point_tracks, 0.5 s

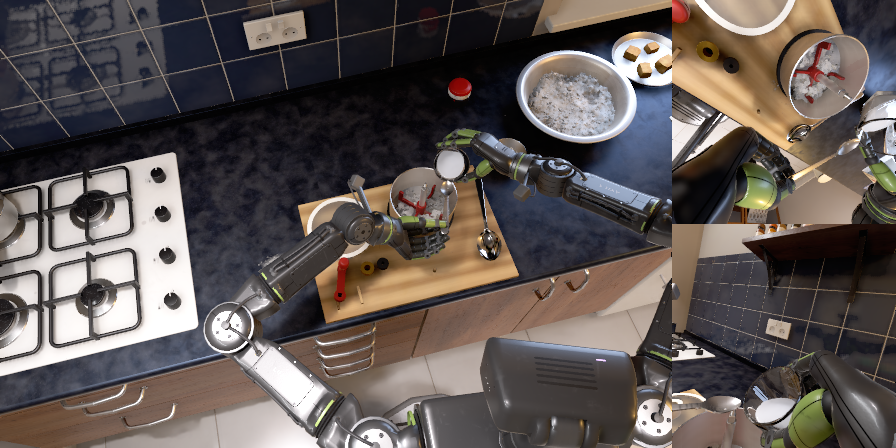R 263 -138 1260, -67 21 72, -47 -87 -18, 69, tips 16 8 125, 21 96 127, 4 88 126, -13 87 122, -27 90 108. L 221 5 1170, 98 -15 9, 1 -47 -88, 0, tips 15 -41 124, 21 -53 125, 4 -54 125, -12 -49 122, -28 -51 109. Base. Camera 1263, -4 -45 -89
0: (498.1, 145.4, 1.175)
1: (459.9, 179.1, 1.269)
2: (443.1, 144.4, 1.252)
3: (0.016, 0.008, 0.125)
4: (0.021, 0.096, 0.127)
5: (0.004, 0.088, 0.126)
6: (-0.013, 0.087, 0.122)
7: (-0.027, 0.090, 0.108)
10: (384.6, 234.2, 1.160)
11: (441.3, 223.0, 1.161)
12: (439.7, 227.4, 1.179)
13: (0.015, -0.041, 0.124)
14: (0.021, -0.053, 0.125)
15: (0.004, -0.054, 0.125)
16: (-0.012, -0.049, 0.122)
17: (-0.028, -0.051, 0.109)
base: (0.000, 0.000, 0.000)

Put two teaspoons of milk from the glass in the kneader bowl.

0: (498.2, 145.4, 1.174)
1: (458.6, 176.2, 1.266)
2: (444.5, 147.2, 1.253)
3: (0.016, 0.034, 0.122)
4: (0.021, 0.091, 0.128)
5: (0.005, 0.074, 0.123)
6: (-0.013, 0.086, 0.122)
7: (-0.027, 0.091, 0.108)
10: (386.9, 223.4, 1.164)
11: (443.3, 212.9, 1.168)
12: (441.5, 217.8, 1.185)
13: (0.014, -0.054, 0.119)
14: (0.020, -0.044, 0.121)
15: (0.005, -0.049, 0.122)
